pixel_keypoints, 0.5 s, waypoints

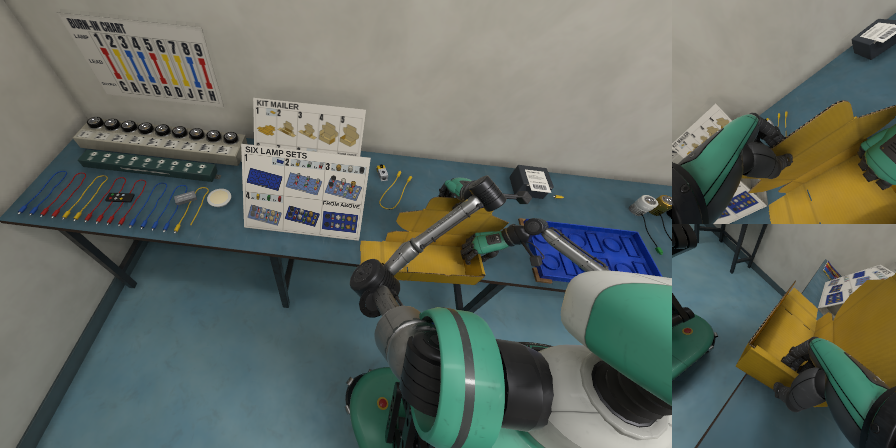R 468 125 1048, -6 57 82, -100 -7 -2, 14, tips 16 35 122, 21 64 125, 4 65 124, -12 64 121, -28 64 109. L 351 -52 908, -4 53 85, -7 84 -53, 0, tips 15 -44 123, 21 -56 125, 4 -57 122, -13 -57 121, -27 -56 109. Base. Camera 1746, 5 -57 -82

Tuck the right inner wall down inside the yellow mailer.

R652527503639554503633554503t503532485i498476492m500487497r500497499l500496500 L634433502618477502617468502t502476489i498523488m500503498r501502499l500500500 B500500500
